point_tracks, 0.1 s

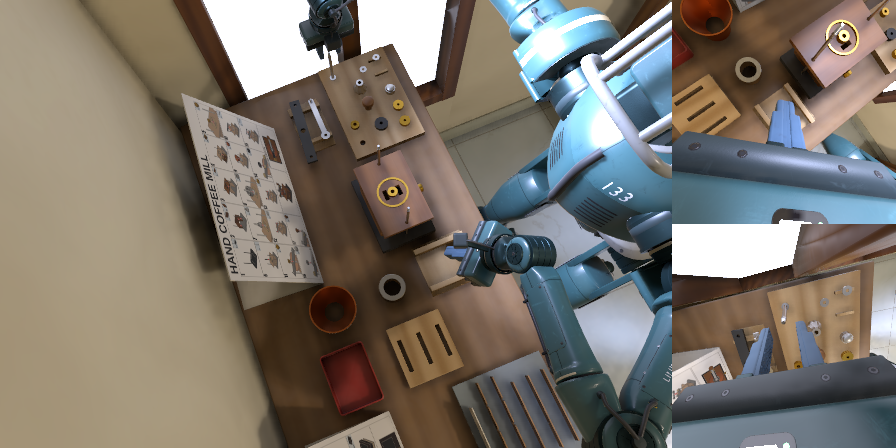R -16 -405 1284, 4 19 98, 93 -38 3, 31. L 227 56 1073, -41 3 91, 44 -87 23, 0. Base. Camera 1241, -9 -30 -95
0: (325.0, 21.2, 1.166)
1: (317.9, 53.3, 1.283)
2: (338.0, 45.4, 1.285)
10: (492.8, 252.8, 0.964)
11: (453.5, 247.3, 1.075)
12: (449.5, 256.3, 1.071)
base: (0.000, 0.000, 0.000)

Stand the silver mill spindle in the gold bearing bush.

0: (324.7, 21.6, 1.168)
1: (317.4, 53.5, 1.285)
2: (337.5, 45.7, 1.287)
10: (492.8, 252.9, 0.963)
11: (453.6, 247.2, 1.075)
12: (449.4, 256.7, 1.070)
